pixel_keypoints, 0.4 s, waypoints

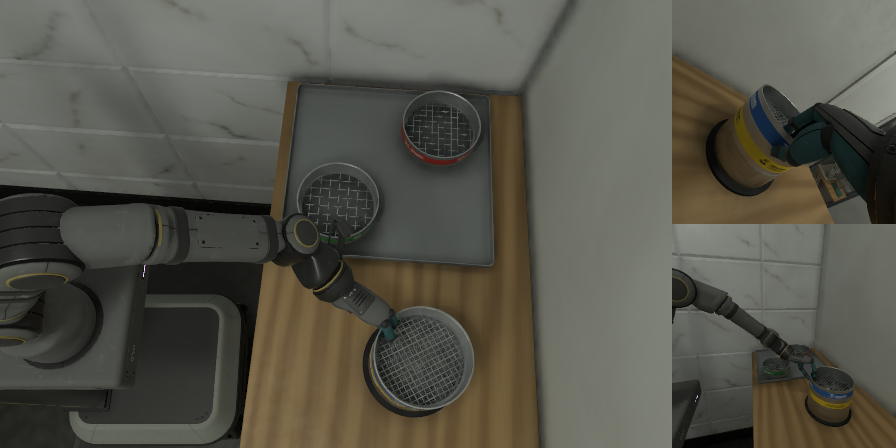R 75 161 828, 28 54 79, 72 43 -55, 1, tips 12 33 104, 18 46 105, 2 46 105. Camera 943, 0 -35 -94

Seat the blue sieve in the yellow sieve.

R528601502539643504553658498t500496500i500505500m500505500
